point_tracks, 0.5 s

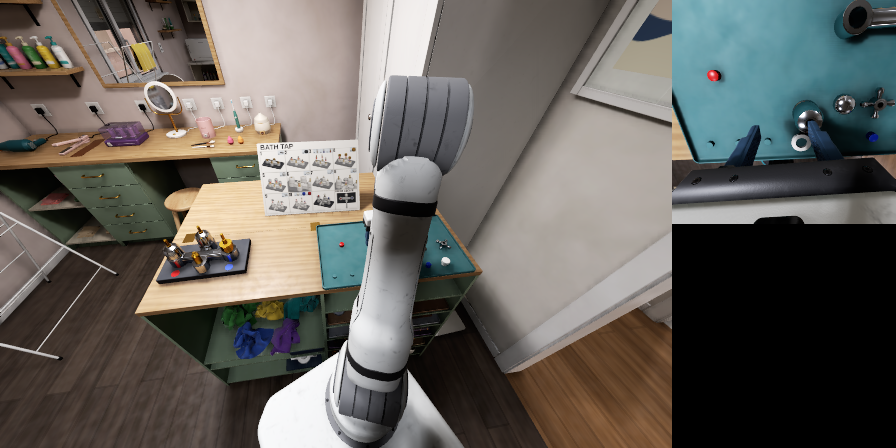R 143 57 773, 0 74 67, 99 -11 12, 62. Base. Head -31 43. Camera 657, 0 -74 -68
0: (382.4, 212.5, 0.692)
1: (365.6, 241.3, 0.768)
2: (389.0, 238.5, 0.777)
base: (0.000, 0.000, 0.000)
head: (-0.539, 0.745)

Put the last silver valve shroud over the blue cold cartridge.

0: (394.9, 216.9, 0.702)
1: (377.2, 244.9, 0.778)
2: (400.1, 242.1, 0.788)
head: (-0.537, 0.745)
